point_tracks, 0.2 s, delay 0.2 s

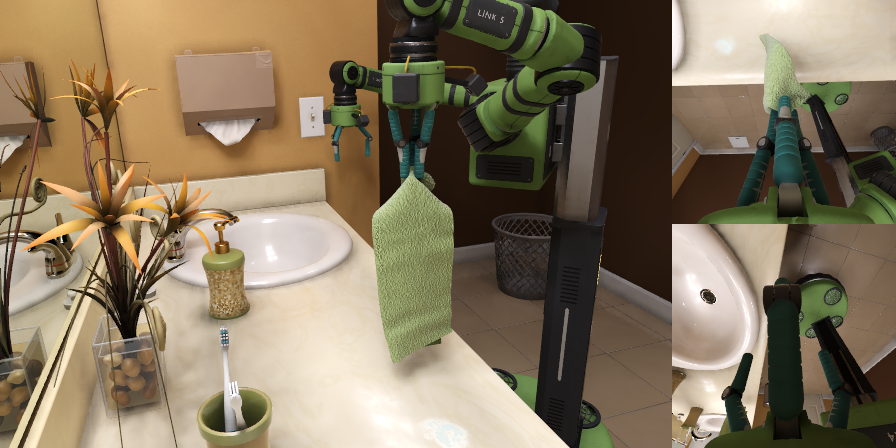R 32 -188 1469, 4 95 32, 49 -29 82, 102. L 109 -78 741, 4 95 32, -67 -21 71, 9. Camera 1272, -4 -95 -32
0: (344.8, 113.2, 1.431)
1: (335.7, 160.6, 1.418)
2: (356.1, 152.4, 1.519)
10: (412.3, 80.7, 0.703)
11: (403.9, 166.5, 0.752)
12: (419.7, 169.3, 0.731)

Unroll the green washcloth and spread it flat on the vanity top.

0: (344.8, 113.2, 1.430)
1: (335.6, 160.6, 1.418)
2: (356.0, 152.4, 1.519)
10: (397.7, 115.3, 0.779)
11: (391.3, 191.7, 0.825)
12: (404.7, 194.0, 0.809)
